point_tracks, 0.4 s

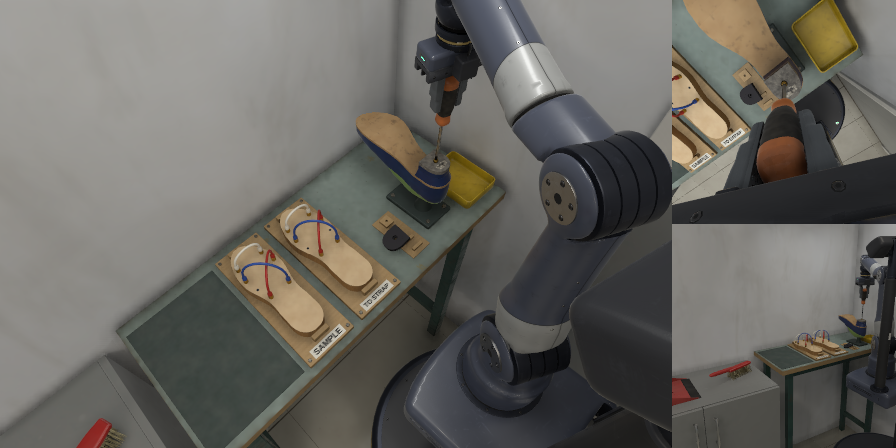R 188 -212 793, 6 54 84, 92 -36 16, 29. Base. Camera 884, -7 -55 -83
0: (455.8, 38.0, 0.693)
1: (432.2, 104.0, 0.789)
2: (457.6, 95.0, 0.797)
base: (0.000, 0.000, 0.000)

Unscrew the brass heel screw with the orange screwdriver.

0: (457.8, 40.3, 0.696)
1: (442.6, 104.6, 0.793)
2: (449.3, 98.2, 0.800)
